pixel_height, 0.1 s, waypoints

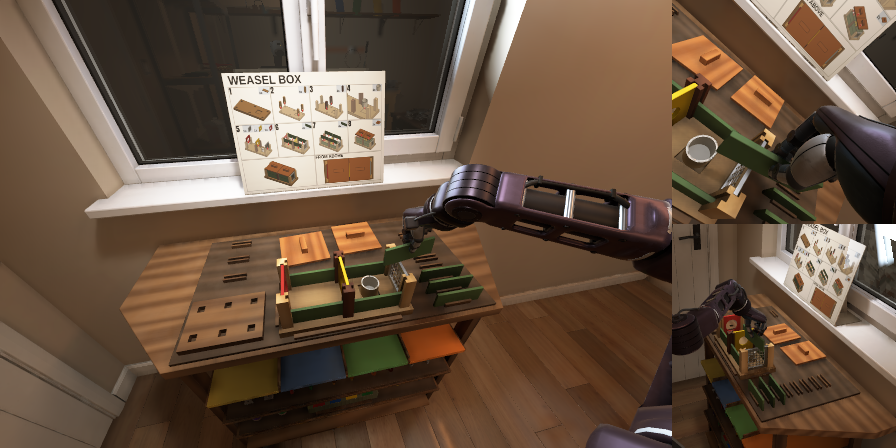R 157 330 376, 0 100 1, -17 -1 99, 3, tips 11 29 105, 19 44 106, 5 47 106, -9 35 50, -18 34 46. Base. Head -12 36. Camera 510, 0 59 81, 100 0 0

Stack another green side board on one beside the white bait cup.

R381263174499502500497t502508498i499498499m500498499r500500500l500500500 B500500499 E498500
